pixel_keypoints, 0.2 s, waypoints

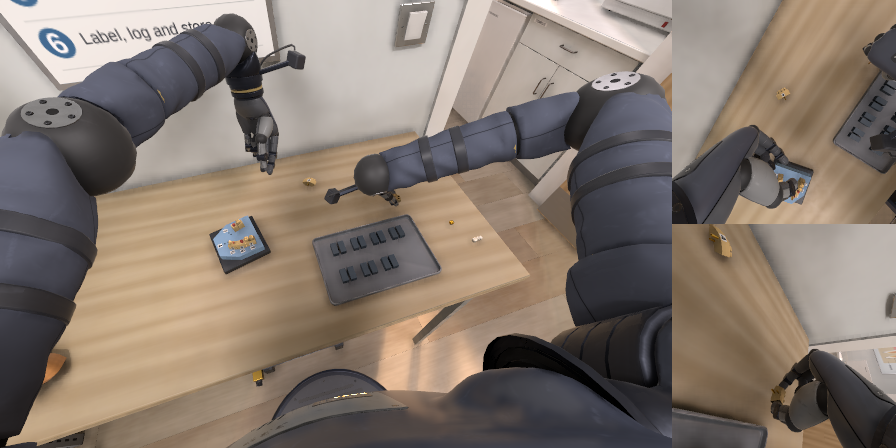R 146 -71 676, 50 49 72, -5 -81 58, 9, tips 15 29 124, 15 62 126, 7 44 66, -10 42 59, -21 41 54. L -147 -122 563, 1 100 6, -8 6 -100, 12, tips 16 -28 124, 15 -66 126, 7 -43 74, -10 -40 66, -22 -39 60. Base. Camera 551, 0 -58 -81

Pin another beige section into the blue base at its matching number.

R526424479548466494546456484t500506499i501494499m500500500r500500500l500500500 L429327500428411494434415506t500501500i500501500m500500500r500500500l500500500 B501500500
